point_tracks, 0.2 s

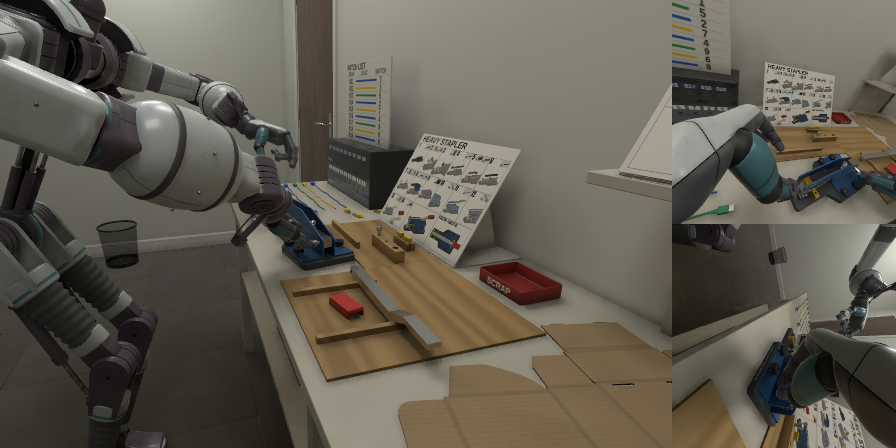R -70 41 960, 62 55 55, -49 -26 83, 0, tips 21 51 153, 25 66 155, 9 55 85. L -164 -175 1217, 21 88 -43, -95 9 -29, 34, tips 21 -20 153, 21 -95 154, 9 -55 93. Camera 385, 0 -96 -30
0: (266.8, 211.0, 0.894)
1: (306.3, 242.3, 0.952)
2: (302.5, 239.6, 0.969)
3: (0.021, 0.051, 0.153)
4: (0.025, 0.066, 0.155)
5: (0.009, 0.055, 0.085)
10: (272.3, 130.0, 1.269)
11: (269.1, 162.9, 1.209)
12: (287.7, 162.0, 1.225)
13: (0.021, -0.020, 0.153)
14: (0.021, -0.095, 0.154)
15: (0.009, -0.055, 0.093)

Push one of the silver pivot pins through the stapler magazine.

0: (268.3, 210.9, 0.895)
1: (307.6, 242.1, 0.953)
2: (303.8, 239.5, 0.970)
3: (0.022, 0.064, 0.148)
4: (0.027, 0.053, 0.150)
5: (0.009, 0.055, 0.081)
10: (272.3, 130.0, 1.269)
11: (269.1, 162.9, 1.209)
12: (287.8, 162.0, 1.225)
14: (0.021, -0.096, 0.154)
